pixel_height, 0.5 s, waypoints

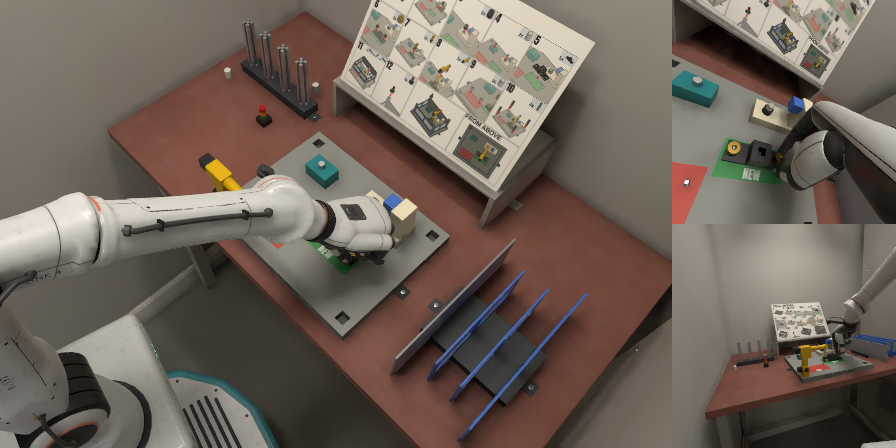R 38 904 509, 2 100 0, 90 -1 43, 5, tips 18 48 176, 22 83 177, 10 64 89, -15 60 80, -31 59 72. Base. Camera 956, 0 85 53, 100 0 0

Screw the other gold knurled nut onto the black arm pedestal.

R354250050500515501495t512529490i504475491m500500500r500500500l501499501 B500500500
